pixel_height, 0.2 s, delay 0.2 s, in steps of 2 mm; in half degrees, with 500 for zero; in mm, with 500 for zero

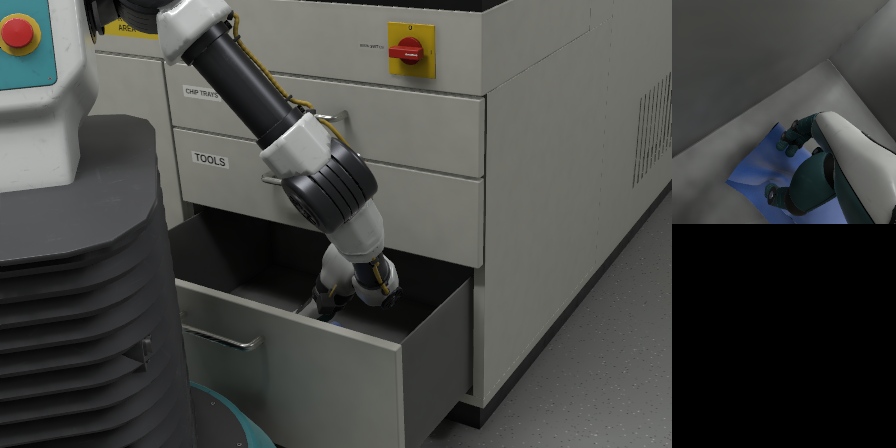R -94 847 1274, 13 99 -7, -96 14 25, 42, tips 15 18 124, 23 75 125, 6 75 125, -10 40 66, -21 39 60. Camera 1030, -2 41 91, 100 6 0

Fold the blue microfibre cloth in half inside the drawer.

R318351107502501495501t500500500i500500500m500500499r500500500l500500500
